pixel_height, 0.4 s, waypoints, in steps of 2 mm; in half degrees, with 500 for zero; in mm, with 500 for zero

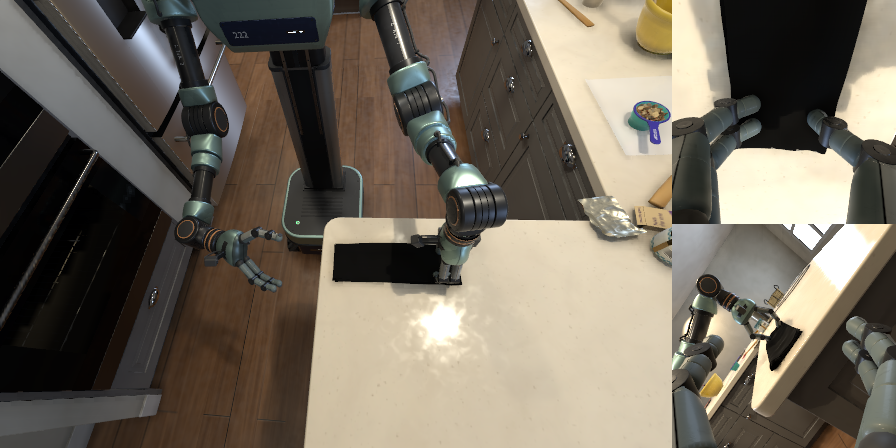R -194 623 244, 92 -7 -38, -19 77 -61, 109, tips 0 -64 146, 12 62 147, -12 62 147. L 181 652 242, 0 100 0, 7 0 100, 41, tips 0 30 145, 12 -29 146, -12 -28 146. Camera 1586, -8 88 47, 100 9 0

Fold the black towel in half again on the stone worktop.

R273261481500500500501t500500500i500500500m500500500 L441261467500500500512t500505501i500493501m500493501
